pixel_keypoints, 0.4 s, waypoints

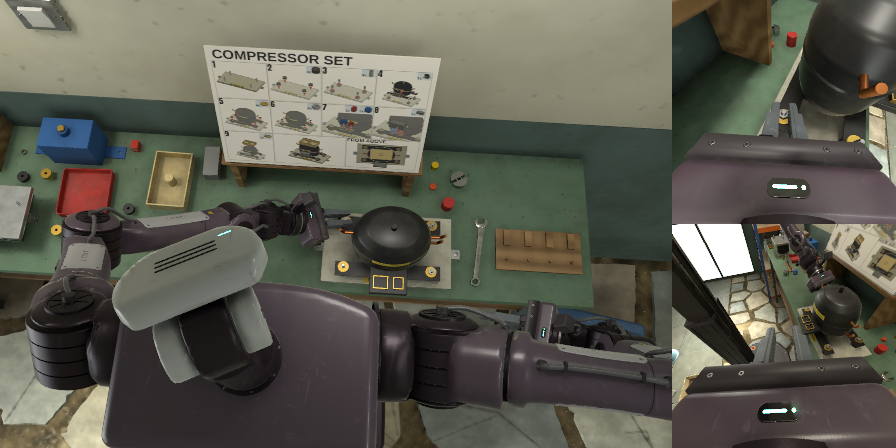R 273 187 1086, -89 -9 46, 26 -92 31, 24. L 21 -13 1359, 82 -3 57, 25 91 -32, 12. Base. Camera 1339, 0 -32 -95

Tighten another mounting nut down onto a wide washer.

R714667500 L463476507509497502508484499 B500500500
